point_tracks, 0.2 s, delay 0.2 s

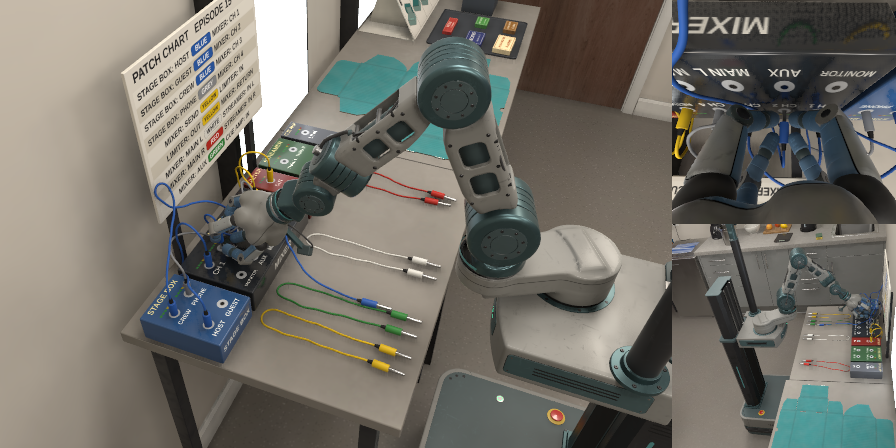R -209 24 1162, -68 32 66, -70 -3 -71, 24, tips 0 -22 158, 22 0 157, 0 22 157, -22 0 158. Base. Camera 1758, 2 -73 -68
0: (264.2, 215.3, 1.083)
1: (235.9, 235.8, 1.178)
2: (216.7, 235.4, 1.146)
3: (0.000, -0.022, 0.158)
4: (0.022, 0.000, 0.157)
5: (0.000, 0.022, 0.157)
6: (-0.022, 0.000, 0.158)
base: (0.000, 0.000, 0.000)

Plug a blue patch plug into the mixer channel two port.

0: (262.3, 209.0, 1.075)
1: (234.1, 230.2, 1.170)
2: (214.3, 229.6, 1.138)
5: (0.000, 0.022, 0.158)
6: (-0.023, 0.000, 0.158)
